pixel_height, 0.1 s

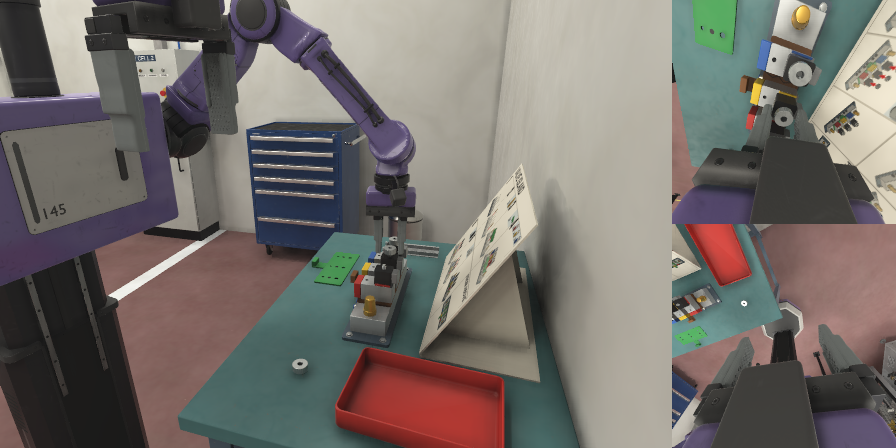R -138 44 369, 0 100 0, -47 0 -88, 94. L 105 338 767, 0 100 0, 98 0 -18, 34. Base. Camera 468, -1 35 94, 100 2 0

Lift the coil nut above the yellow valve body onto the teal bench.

R182127424 L389245130500568500500 B500500500
